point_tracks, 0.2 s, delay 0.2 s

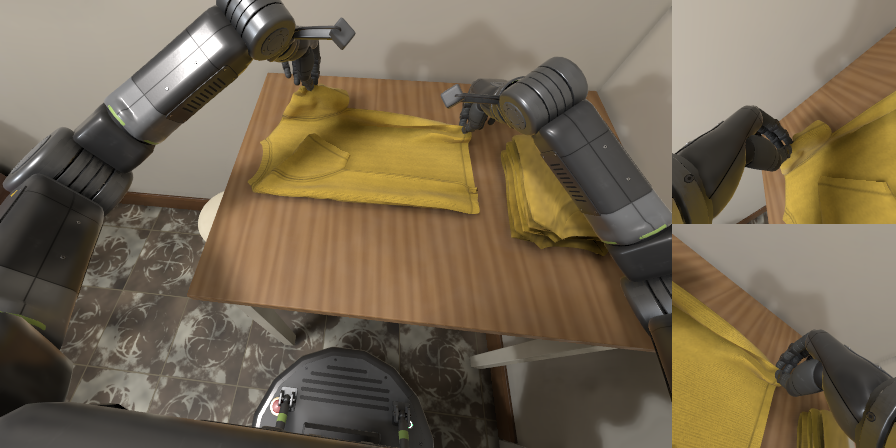R 262 -196 593, 4 33 94, 10 -94 32, 0, tips 16 43 122, 21 57 125, 4 56 125, -12 51 122, -28 53 109. L -50 -271 572, 5 37 93, -19 92 -35, 0, tips 15 -45 122, 21 -57 125, 4 -54 124, -12 -52 122, -28 -54 109. Base. Camera 475, -2 -49 -87
0: (494.0, 78.1, 0.480)
1: (466.1, 129.5, 0.590)
2: (465.7, 121.2, 0.596)
3: (0.016, 0.043, 0.122)
4: (0.021, 0.057, 0.125)
5: (0.004, 0.056, 0.125)
6: (-0.012, 0.051, 0.122)
7: (-0.028, 0.053, 0.109)
10: (298.6, 20.5, 0.461)
11: (307.8, 86.7, 0.569)
12: (310.1, 78.9, 0.576)
13: (0.015, -0.045, 0.122)
14: (0.021, -0.057, 0.125)
15: (0.004, -0.054, 0.124)
16: (-0.012, -0.052, 0.122)
17: (-0.028, -0.054, 0.109)
base: (0.000, 0.000, 0.000)

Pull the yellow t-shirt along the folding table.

0: (495.9, 84.7, 0.471)
1: (466.9, 132.4, 0.584)
2: (466.8, 123.6, 0.589)
3: (0.017, 0.053, 0.118)
4: (0.020, 0.048, 0.122)
5: (0.004, 0.052, 0.124)
10: (294.5, 32.9, 0.438)
11: (305.4, 96.8, 0.549)
12: (307.2, 88.2, 0.555)
13: (0.017, -0.054, 0.119)
14: (0.020, -0.049, 0.122)
15: (0.004, -0.052, 0.123)
